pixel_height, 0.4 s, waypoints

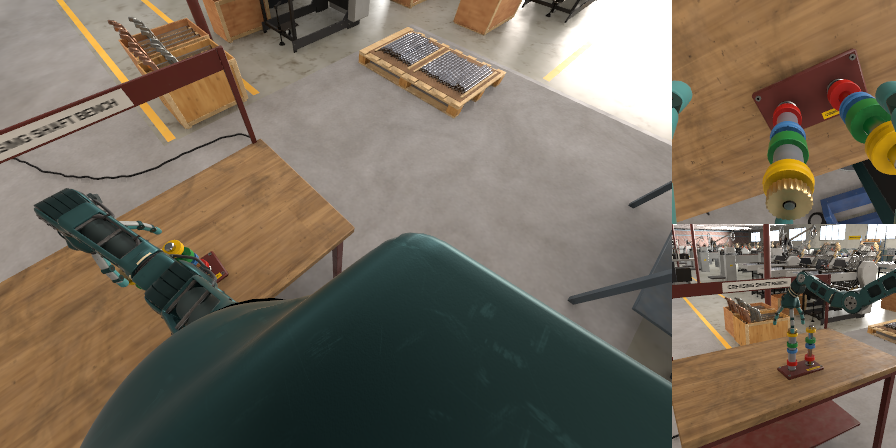R -567 613 258, -1 100 0, 98 1 -22, 148, tips 0 -85 153, 73 42 152, -79 45 150. Base. Camera 853, 0 87 49, 100 0 0

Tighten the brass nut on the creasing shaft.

R123255240500501500499t500500500i500500500m506497503 B500500500
